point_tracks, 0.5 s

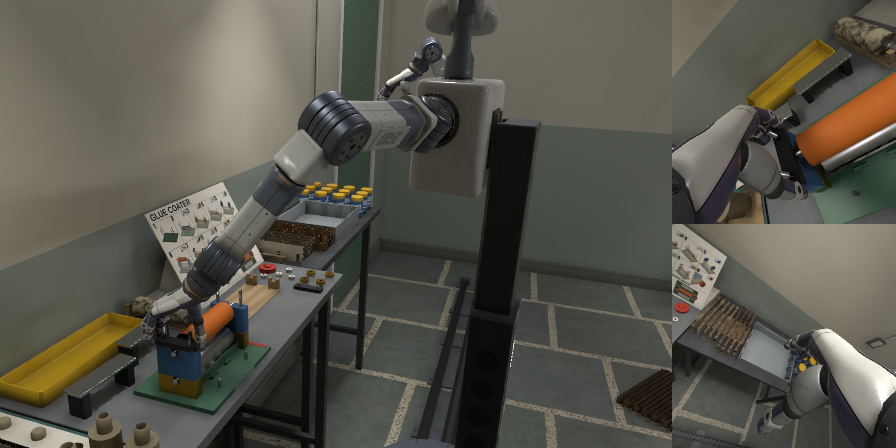R 202 -394 1882, -4 95 30, -91 -15 38, 96, tips 15 -12 123, 21 106 124, 4 106 125, -13 107 122, -28 104 102. L -317 234 1110, -5 95 31, 95 14 -28, 84, tips 16 2 124, 21 -96 125, 4 -97 125, -13 -90 122, -27 -91 109. Base. Camera 701, 4 -95 -30
0: (396.7, 71.4, 1.846)
1: (410.6, 109.1, 1.860)
2: (378.2, 106.5, 1.904)
3: (0.015, -0.012, 0.123)
4: (0.021, 0.106, 0.124)
5: (0.004, 0.106, 0.125)
6: (-0.013, 0.107, 0.122)
7: (-0.028, 0.104, 0.102)
10: (175.4, 284.4, 1.073)
11: (200.2, 344.2, 1.096)
12: (155.4, 333.8, 1.124)
13: (0.016, 0.002, 0.124)
14: (0.021, -0.096, 0.125)
15: (0.004, -0.097, 0.125)
16: (-0.013, -0.090, 0.122)
17: (-0.027, -0.091, 0.109)
base: (0.000, 0.000, 0.000)

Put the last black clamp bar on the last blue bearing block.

0: (396.6, 71.4, 1.845)
1: (410.5, 109.1, 1.860)
2: (378.1, 106.5, 1.903)
10: (175.3, 285.0, 1.073)
11: (203.1, 345.4, 1.094)
12: (153.0, 333.8, 1.126)
13: (0.016, 0.012, 0.123)
14: (0.021, -0.106, 0.124)
15: (0.004, -0.106, 0.125)
16: (-0.013, -0.104, 0.122)
17: (-0.028, -0.105, 0.102)
